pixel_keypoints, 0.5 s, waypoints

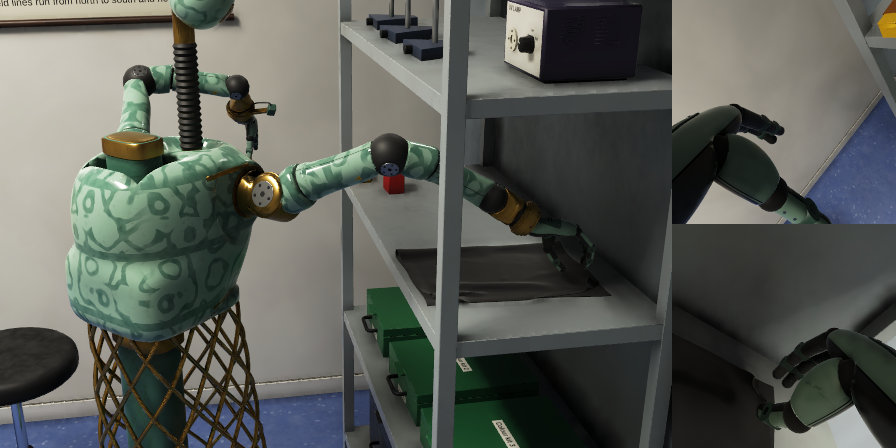R 432 72 1579, 37 86 35, 91 -27 -31, 27, tips 13 20 104, 18 59 105, 3 59 105. L -205 -175 2087, 2 94 35, -2 35 -94, 81, tips 13 10 103, 18 -89 104, 3 -89 105. Camera 665, -1 -94 -34

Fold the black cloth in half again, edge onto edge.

R707472496710564497738552499t500500500i500500500m500500500 L413318501
